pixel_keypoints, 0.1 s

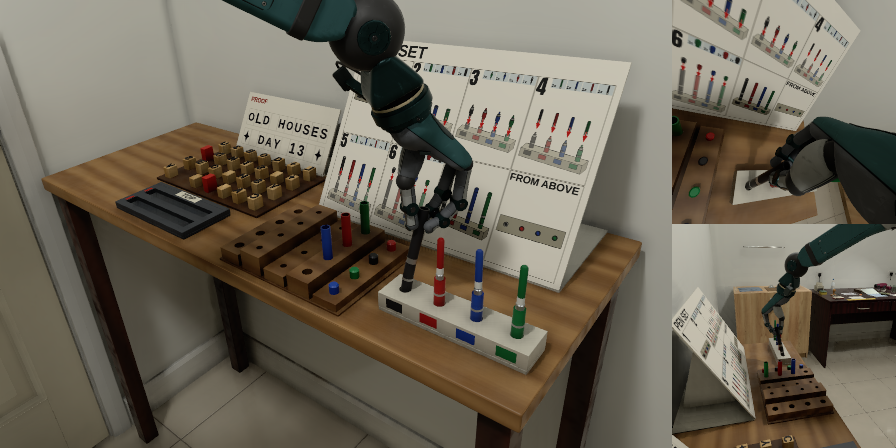R 104 -6 685, -15 90 41, 96 4 27, 3, tips 14 35 125, 24 52 124, 6 54 124. Camera 1257, -7 -87 -48

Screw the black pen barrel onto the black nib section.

R618357475583496492599498488t504522492i498494498m500495498
